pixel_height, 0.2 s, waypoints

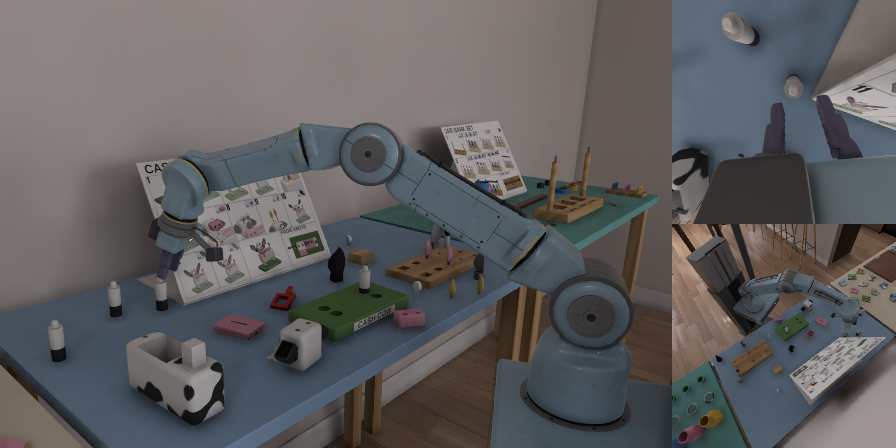R -316 376 997, -33 94 8, 21 0 98, 33. Base. Camera 461, 0 27 96, 100 -2 0

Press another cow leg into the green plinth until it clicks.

R161281062 B500500500
